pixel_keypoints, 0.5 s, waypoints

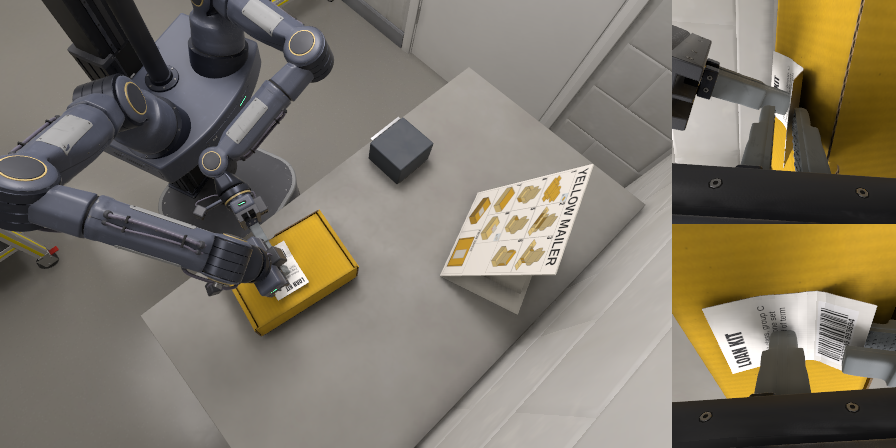R -115 102 902, 29 19 94, -54 -78 33, 0. L -147 58 912, 51 86 -8, -14 17 98, 14. Base. Camera 964, 0 -39 -92

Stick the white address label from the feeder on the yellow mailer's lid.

R421562508450578506444563508 L405454506432525514431521497 B500500500
